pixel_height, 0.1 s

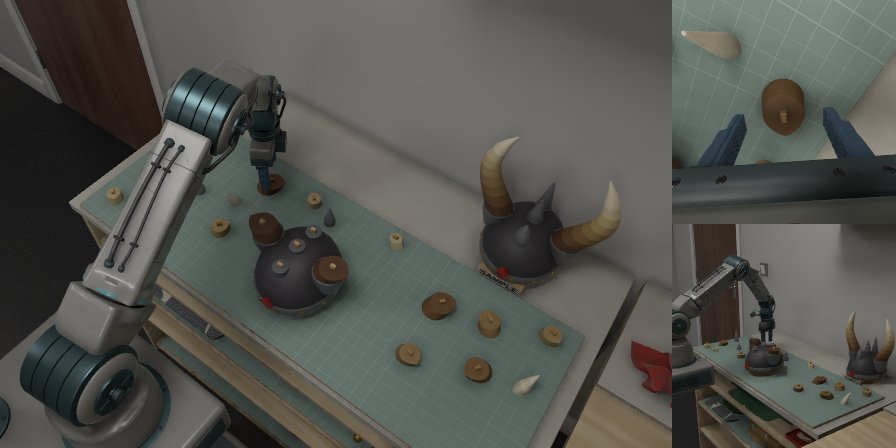R -134 974 878, 0 100 0, 8 0 100, 78. Base. Camera 1042, 1 80 60, 100 -2 0

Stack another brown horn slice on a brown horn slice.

R268175051500500500500 B500500500
